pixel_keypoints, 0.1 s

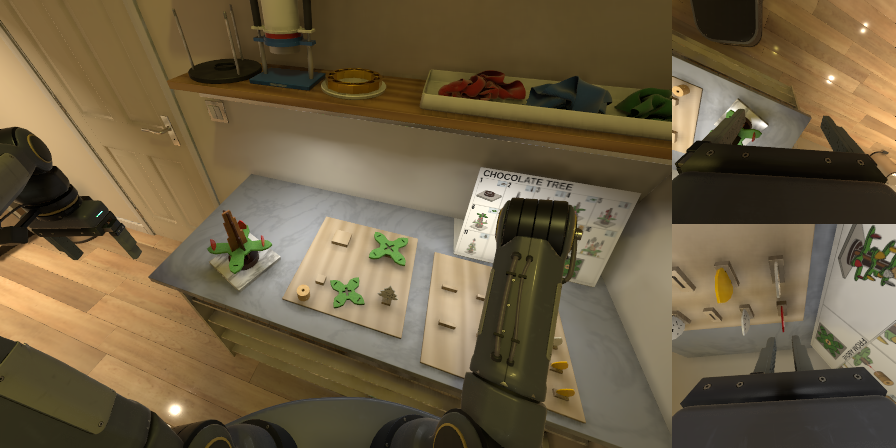R 625 148 756, 54 72 44, 35 -66 66, 22. L -473 58 534, 0 70 71, -100 2 -2, 110. Base. Camera 1585, 0 -70 -71

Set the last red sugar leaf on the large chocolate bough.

R705534502713583504711566503 L226476500 B500500500
